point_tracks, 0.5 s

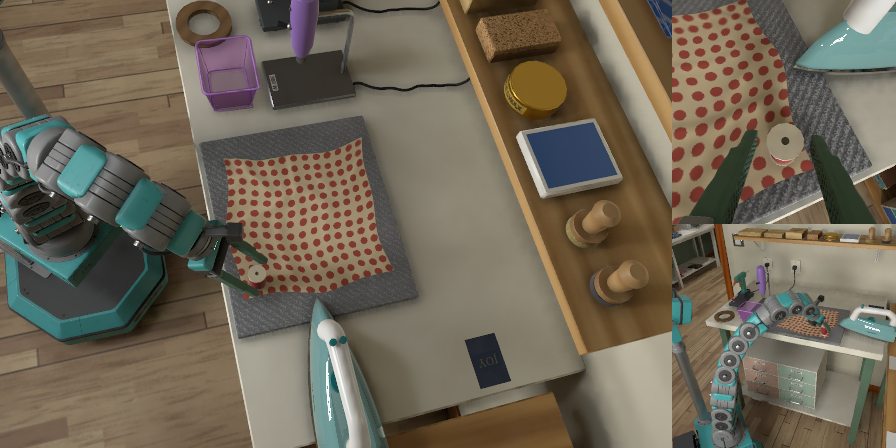R -140 89 1056, 52 43 74, -20 90 -39, 50. Camera 1976, 10 -38 -92
0: (208.6, 246.3, 0.968)
1: (259.7, 255.6, 1.070)
2: (249.8, 292.9, 1.043)

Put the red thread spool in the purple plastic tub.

0: (211.4, 247.4, 0.973)
1: (259.8, 264.4, 1.069)
2: (254.3, 285.6, 1.054)
